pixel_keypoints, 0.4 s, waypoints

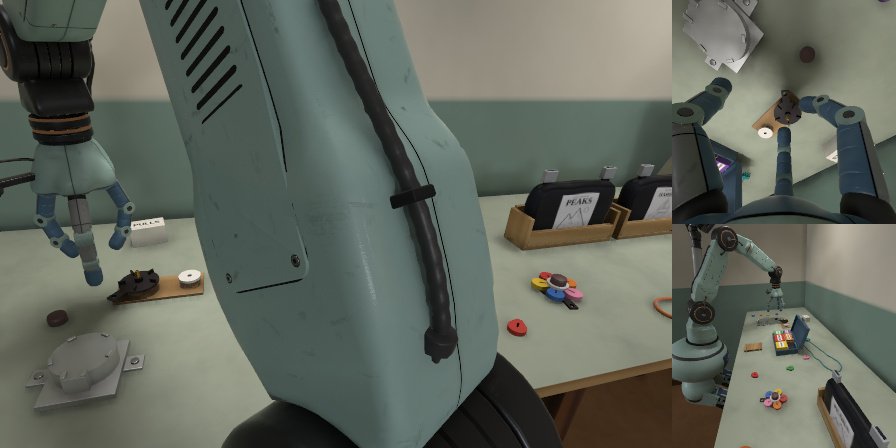R -327 33 534, -5 90 44, -48 -41 78, 69, tips 0 -71 147, 24 14 147, -25 15 147. Base. Camera 386, 4 -90 -44

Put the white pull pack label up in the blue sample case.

R238407500260559497260512503i501501501m500501500 B501507500
